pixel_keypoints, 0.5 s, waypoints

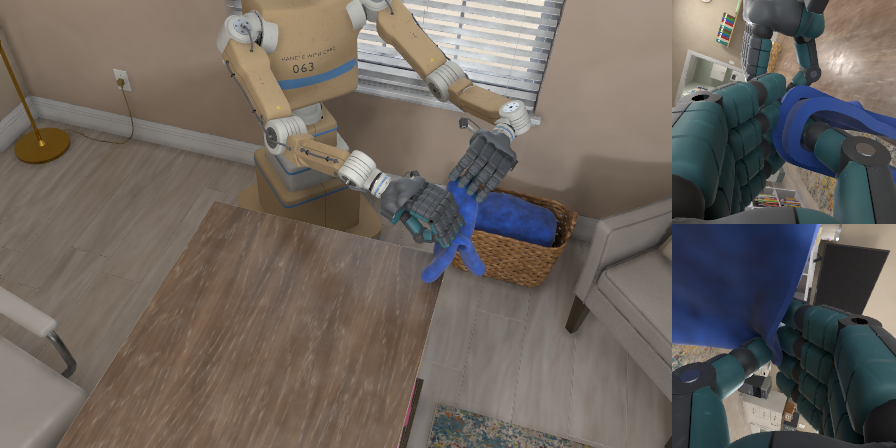R 269 15 1541, 82 56 -15, 29 -61 -74, 2, tips 0 -25 177, 43 2 183, 14 2 183, -14 2 183, -43 2 183. L 332 -99 1622, -57 71 -42, -26 33 91, 2, tips 0 19 180, 43 -8 184, 14 -8 184, -14 -8 184, -43 -8 184. Camera 2145, 0 -68 -73

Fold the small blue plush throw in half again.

R590462507628508501631503504t500517494i500491495m500491495r500491495l500491495 L668391504647440500650437505t500474488i500512495m500512495r500512495l500512495
